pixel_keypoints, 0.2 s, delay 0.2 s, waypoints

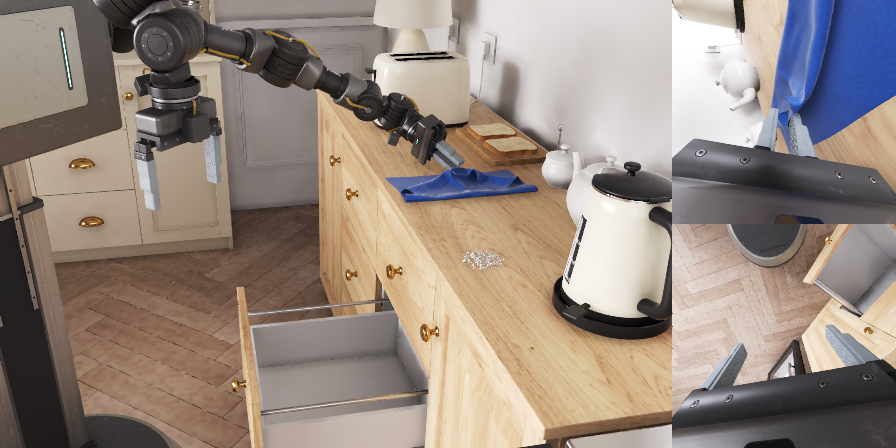R -217 -53 997, 0 90 43, 56 -36 75, 110. L 277 -137 1597, 63 65 -43, -8 60 79, 18. Camera 1462, 0 -90 -43

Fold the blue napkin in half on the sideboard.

R341322500315466500380423500 L577352502610408505614388500
